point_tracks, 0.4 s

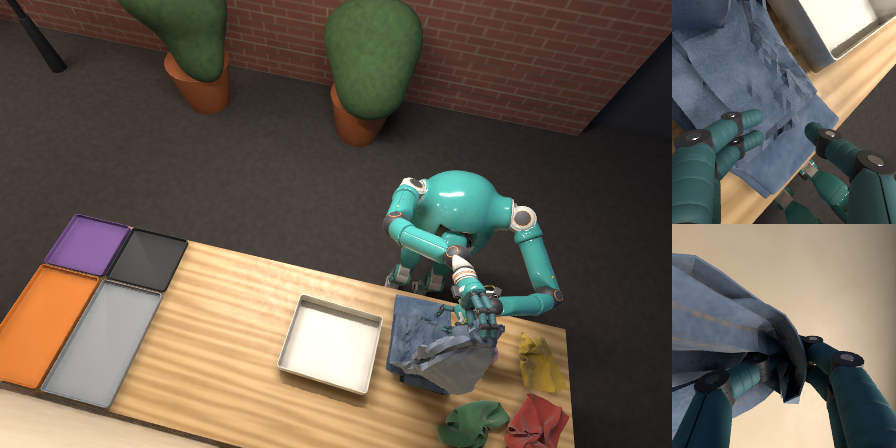R 348 258 857, 4 70 -71, 12 -71 -69, 1, tips 0 -9 143, 12 9 148, -12 9 149. L 430 395 1496, -58 41 71, -52 -85 7, 39, tips 0 29 146, 12 -28 147, -12 -28 147. Base. Camera 2483, 5 -48 -87
0: (468.8, 290.8, 0.943)
1: (482.5, 336.0, 0.865)
2: (486.2, 331.4, 0.850)
3: (0.000, -0.009, 0.143)
4: (0.012, 0.009, 0.148)
5: (-0.012, 0.009, 0.149)
10: (465.4, 313.4, 1.411)
11: (437.0, 314.0, 1.498)
12: (444.9, 326.7, 1.494)
13: (0.000, 0.029, 0.146)
14: (0.012, -0.028, 0.147)
15: (-0.012, -0.028, 0.147)
base: (0.000, 0.000, 0.000)

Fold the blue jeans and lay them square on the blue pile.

0: (469.0, 290.4, 0.942)
1: (483.0, 335.3, 0.864)
2: (486.4, 331.0, 0.850)
3: (0.000, 0.014, 0.132)
4: (0.012, -0.015, 0.135)
5: (-0.012, -0.015, 0.136)
10: (454.2, 313.1, 1.427)
11: (429.7, 312.8, 1.527)
12: (435.6, 326.8, 1.511)
13: (0.000, 0.028, 0.146)
